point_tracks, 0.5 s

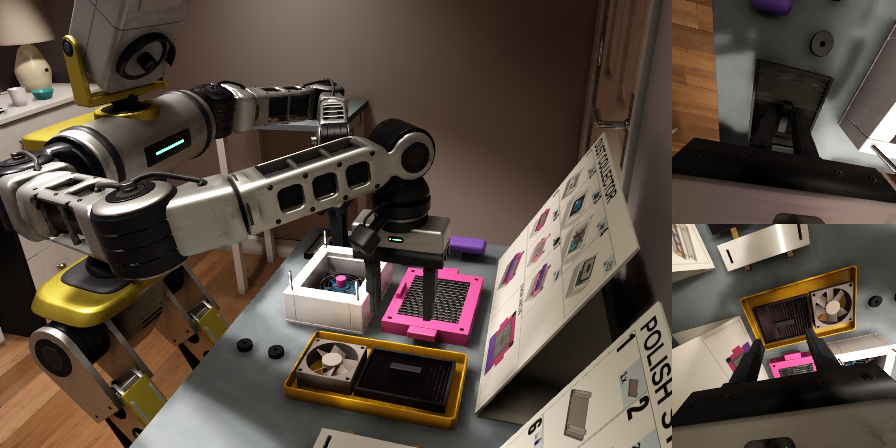R 84 104 733, 5 90 43, -93 -10 34, 58. L 9 29 1162, 5 90 42, -33 41 -85, 22. Base. Camera 1351, -6 -90 -43
0: (400.0, 219.6, 0.681)
1: (430.7, 308.8, 0.719)
2: (371.4, 299.5, 0.746)
10: (336.1, 182.2, 1.111)
11: (335.8, 241.8, 1.144)
12: (342.5, 232.8, 1.180)
base: (0.000, 0.000, 0.000)

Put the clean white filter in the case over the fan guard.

0: (399.9, 219.6, 0.682)
1: (430.7, 308.8, 0.720)
2: (371.4, 299.5, 0.746)
10: (336.3, 182.9, 1.112)
11: (336.6, 241.8, 1.147)
12: (342.3, 234.2, 1.178)
